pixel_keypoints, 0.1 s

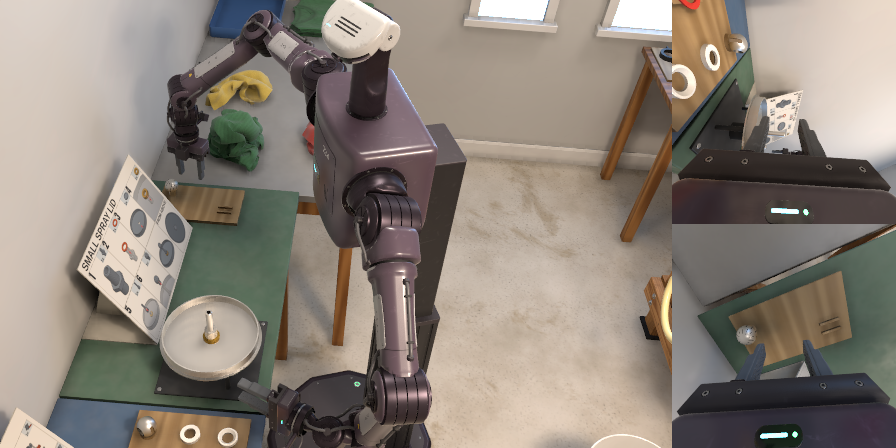R -425 -152 2077, -5 72 69, 94 26 -21, 54. L -195 357 1513, -89 -35 30, 5 -72 -69, 41. Base. Camera 1476, 5 -72 -69

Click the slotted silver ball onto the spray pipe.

R343365514335410513358418514 L457783500408735500409759500 B500500500
